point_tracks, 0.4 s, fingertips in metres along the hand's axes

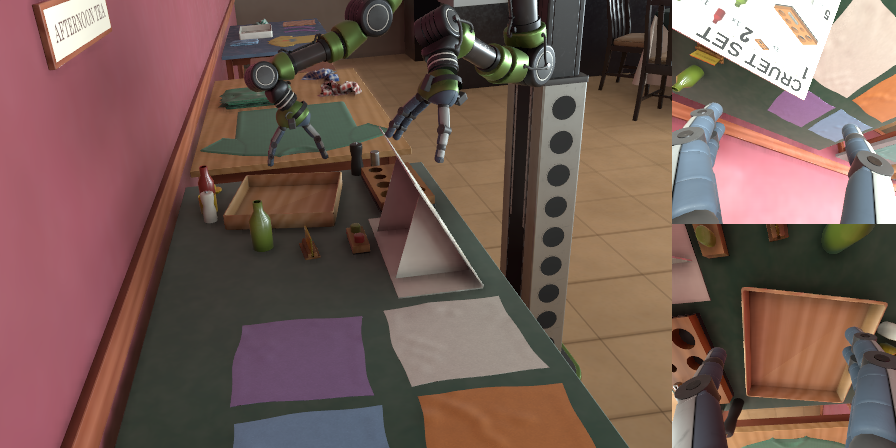R -105 -183 1709, 7 90 43, -99 12 -7, 126, tips 0 -75 146, 12 74 147, -12 74 147. L 161 -163 1268, -36 90 24, 53 41 -75, 126, tips 0 75 145, 12 -74 147, -12 -74 147. Base. Camera 743, -7 -90 -42
0: (291.8, 112.6, 1.658)
1: (323.1, 152.8, 1.714)
2: (269.5, 158.7, 1.704)
3 thumb: (0.000, -0.075, 0.146)
4 index: (0.012, 0.074, 0.147)
5 middle: (-0.012, 0.074, 0.147)
10: (439.1, 85.3, 1.239)
11: (438.7, 154.0, 1.213)
12: (393.6, 131.2, 1.322)
13 thumb: (0.000, 0.075, 0.145)
14 index: (0.012, -0.074, 0.147)
15 middle: (-0.012, -0.074, 0.147)
base: (0.000, 0.000, 0.000)

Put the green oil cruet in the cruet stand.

0: (292.2, 112.4, 1.659)
1: (323.4, 152.6, 1.715)
2: (269.9, 158.4, 1.705)
10: (439.8, 84.6, 1.240)
11: (439.4, 153.2, 1.214)
12: (394.2, 130.5, 1.323)
base: (0.078, 0.000, -0.001)
